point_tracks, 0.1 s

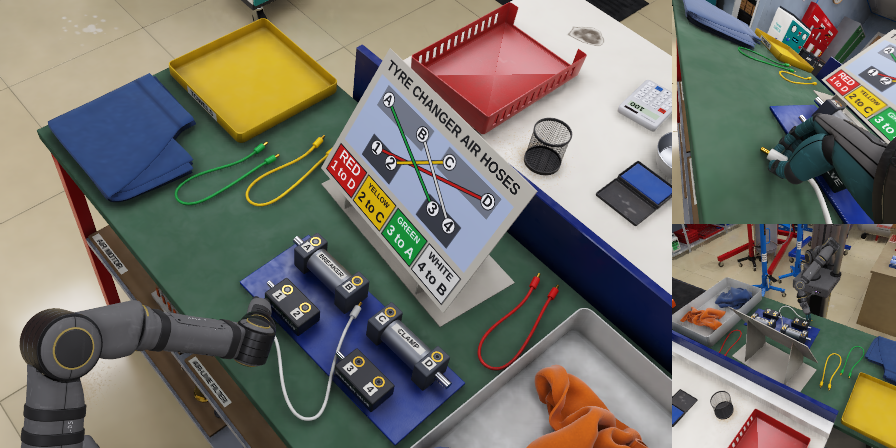R -160 192 1484, -24 48 84, 30 -79 53, 8, tips 13 29 104, 17 50 105, 3 49 104. Base. Camera 1315, 4 -61 -80
0: (259.8, 299.7, 1.382)
1: (247.1, 331.7, 1.476)
2: (252.5, 318.7, 1.491)
3: (0.013, 0.029, 0.104)
4: (0.017, 0.050, 0.105)
5: (0.003, 0.049, 0.104)
base: (0.000, 0.000, 0.000)

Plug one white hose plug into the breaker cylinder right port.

0: (258.0, 296.9, 1.375)
1: (247.0, 327.7, 1.471)
2: (250.7, 318.5, 1.481)
3: (0.014, 0.040, 0.100)
4: (0.017, 0.042, 0.102)
5: (0.004, 0.045, 0.103)
base: (0.000, 0.000, 0.001)
